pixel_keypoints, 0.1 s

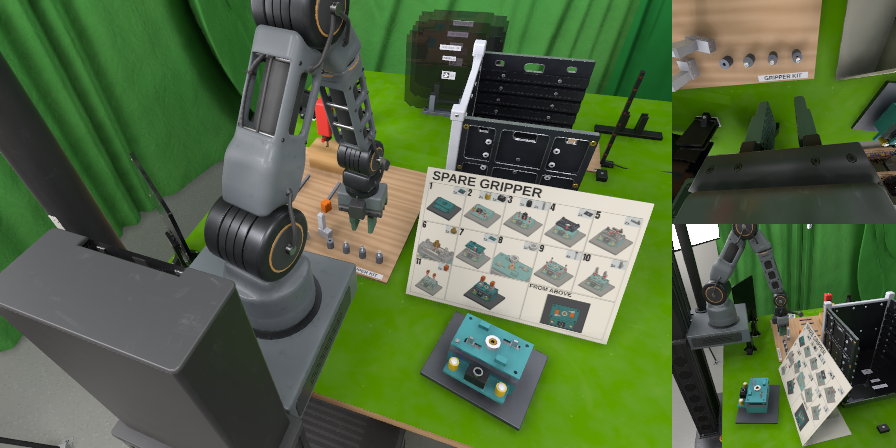R 63 -3 970, 8 70 71, 94 18 -28, 27. Base. Camera 851, -7 -70 -71

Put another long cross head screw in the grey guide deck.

R510435547504489545521498541 B500500500
